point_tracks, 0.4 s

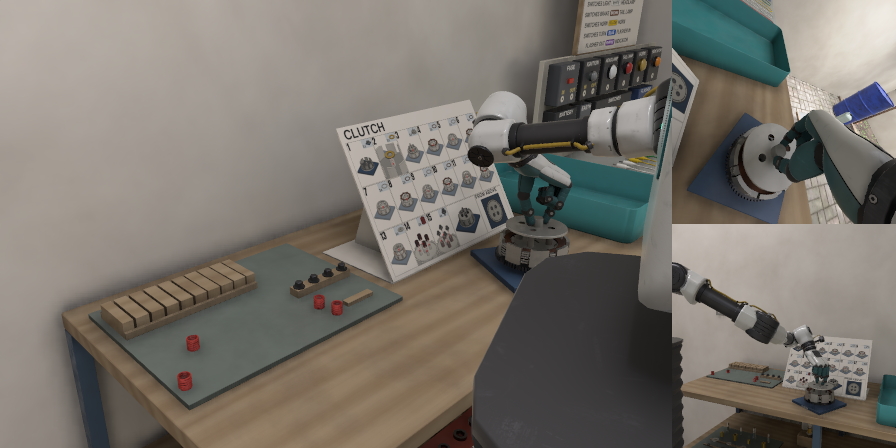R 375 -11 1116, 1 93 37, 97 -10 22, 5, tips 15 34 124, 15 63 125, 6 45 63, -10 43 56, -22 42 51. Base. Camera 512, -1 -93 -37
0: (544.7, 154.3, 1.072)
1: (530.6, 217.6, 1.114)
2: (542.7, 216.3, 1.119)
3: (0.015, 0.034, 0.124)
4: (0.015, 0.063, 0.125)
5: (0.006, 0.045, 0.063)
6: (-0.010, 0.043, 0.056)
7: (-0.022, 0.042, 0.051)
base: (0.000, 0.000, 0.000)

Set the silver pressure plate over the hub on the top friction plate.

0: (544.5, 156.4, 1.067)
1: (531.1, 219.2, 1.112)
2: (540.8, 218.1, 1.117)
3: (0.019, 0.068, 0.107)
4: (0.022, 0.029, 0.108)
6: (-0.010, 0.042, 0.056)
7: (-0.021, 0.041, 0.052)
